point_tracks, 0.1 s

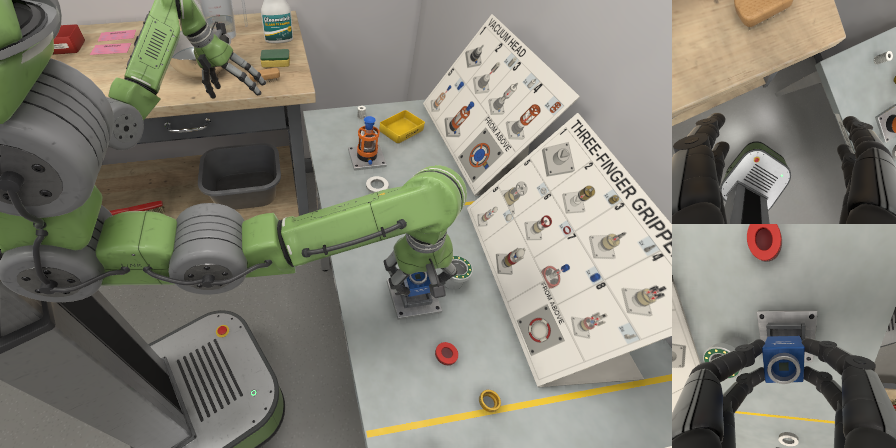R 155 103 724, 10 54 83, -98 19 -1, 38, tips 18 -27 146, 18 27 146, -18 27 146, -18 -27 146. L -272 -371 1041, 31 48 82, 92 7 -39, 126, tips 18 74 147, 18 -74 147, -18 -74 147, -18 74 147. Base. Camera 690, 0 -65 -76
0: (422.4, 246.1, 0.624)
1: (431.7, 274.4, 0.725)
2: (401.6, 280.4, 0.724)
3: (0.018, -0.027, 0.146)
4: (0.018, 0.027, 0.146)
5: (-0.018, 0.027, 0.146)
6: (-0.018, -0.027, 0.146)
10: (209.7, 49.3, 0.943)
11: (257.7, 85.0, 1.013)
12: (213.8, 88.5, 1.070)
13: (0.018, 0.074, 0.147)
14: (0.018, -0.074, 0.147)
15: (-0.018, -0.074, 0.147)
16: (-0.018, 0.074, 0.147)
base: (0.000, 0.000, 0.000)

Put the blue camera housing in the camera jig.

0: (422.1, 248.2, 0.627)
1: (427.6, 276.9, 0.728)
2: (405.3, 281.3, 0.727)
3: (0.018, -0.012, 0.141)
4: (0.018, 0.005, 0.139)
5: (-0.018, 0.006, 0.139)
6: (-0.018, -0.005, 0.139)
10: (209.6, 49.2, 0.943)
11: (257.6, 85.0, 1.013)
12: (213.7, 88.5, 1.070)
